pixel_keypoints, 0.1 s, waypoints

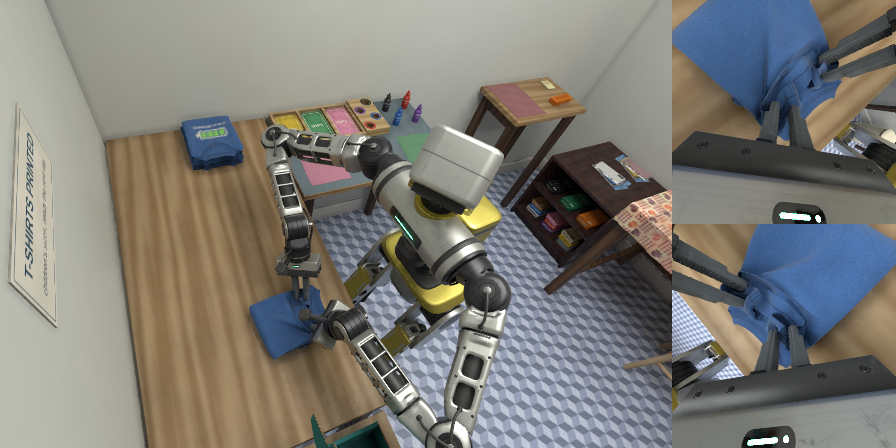R -95 196 1090, 4 90 43, -98 -4 18, 15. L -50 265 1043, -40 20 90, 45 -81 38, 15. Base. Camera 1028, 15 -61 -78

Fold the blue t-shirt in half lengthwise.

R463547499472604499460601499 L498646502 B500500500
